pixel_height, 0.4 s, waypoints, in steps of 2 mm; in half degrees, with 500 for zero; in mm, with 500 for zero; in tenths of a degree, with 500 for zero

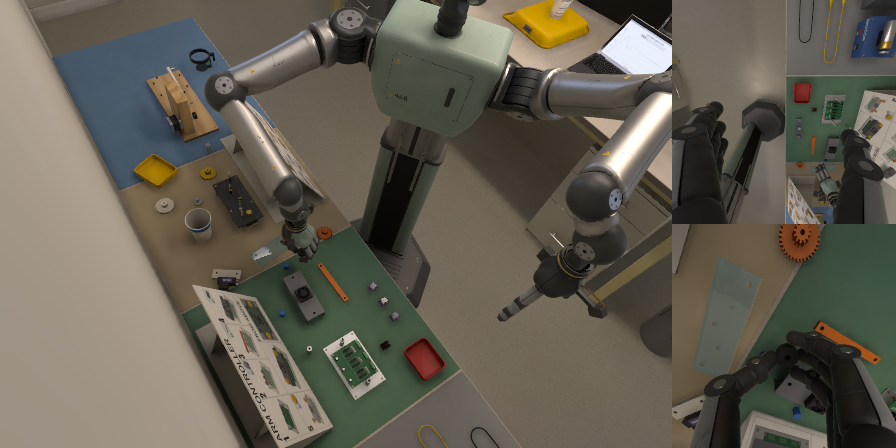R -7 1227 674, 9 100 -1, 94 -8 -34, 19, tips 0 -15 143, 23 12 145, 0 21 147, -23 12 145. L 467 833 369, 0 100 0, -88 0 -48, 126, tips 0 76 145, 23 -74 147, 0 -74 147, -23 -74 147. Base. Camera 2160, 7 84 53, 100 -8 0

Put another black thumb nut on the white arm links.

R269252482499558450485t500507498i500500500m500488496r500500500 L531298664500500500500 B500500500
